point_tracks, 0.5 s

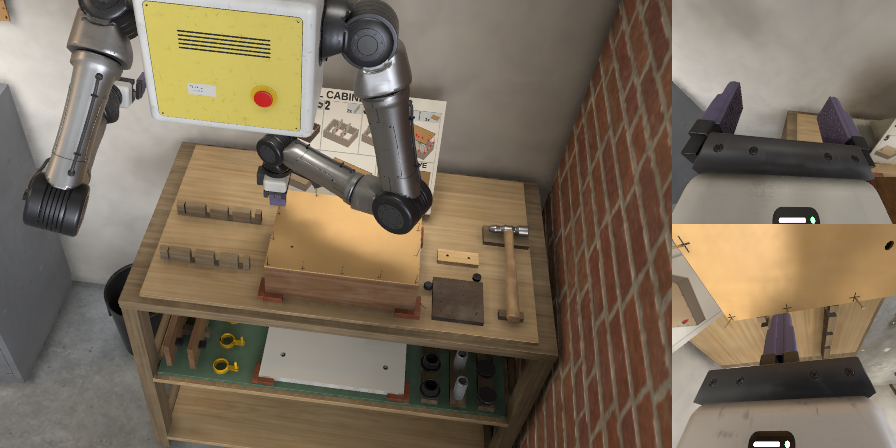R -141 -59 1764, -5 69 72, -11 72 -69, 0. L -505 -343 1698, 5 -56 83, 99 15 4, 94. Base. Camera 1416, 5 -69 -73
0: (276.7, 162.1, 1.677)
1: (277.7, 196.1, 1.771)
2: (276.4, 201.8, 1.757)
10: (103.6, 97.8, 1.598)
11: (144.1, 80.6, 1.700)
12: (95.6, 72.7, 1.696)
base: (0.000, 0.000, 0.000)

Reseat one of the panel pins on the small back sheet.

0: (276.8, 163.7, 1.680)
1: (277.7, 197.5, 1.774)
2: (276.3, 203.2, 1.760)
10: (103.6, 97.9, 1.598)
11: (144.1, 80.7, 1.700)
12: (95.6, 72.8, 1.696)
